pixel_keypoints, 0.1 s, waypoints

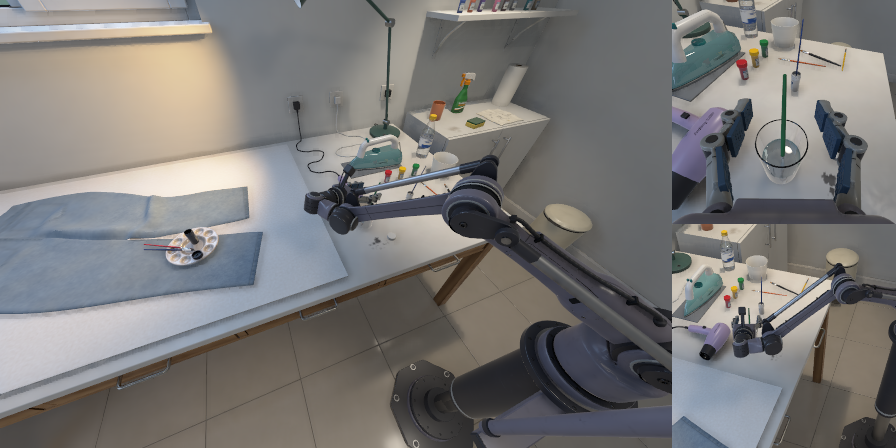R 110 -112 759, 72 -24 66, 65 55 -52, 70. Camera 1386, 0 -68 -73

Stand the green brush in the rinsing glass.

R498451440512431459539458434
